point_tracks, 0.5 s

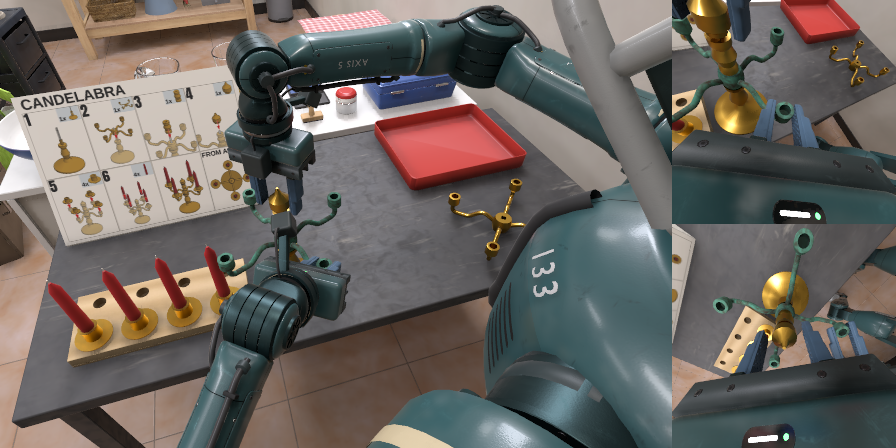R -86 -36 621, 2 70 72, 91 29 -30, 49. L -17 63 604, 27 -15 95, 95 20 -24, 23. Base. Camera 635, -3 -70 -71
0: (267.0, 130.7, 0.535)
1: (258.4, 192.9, 0.631)
2: (297.8, 205.4, 0.610)
10: (293.1, 292.0, 0.490)
11: (337.3, 269.6, 0.599)
12: (309.3, 263.1, 0.609)
base: (0.000, 0.000, 0.000)

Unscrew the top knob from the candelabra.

0: (266.9, 131.2, 0.534)
1: (268.7, 186.5, 0.641)
2: (287.9, 213.0, 0.600)
10: (293.1, 292.2, 0.490)
11: (329.6, 268.0, 0.602)
12: (316.7, 265.0, 0.607)
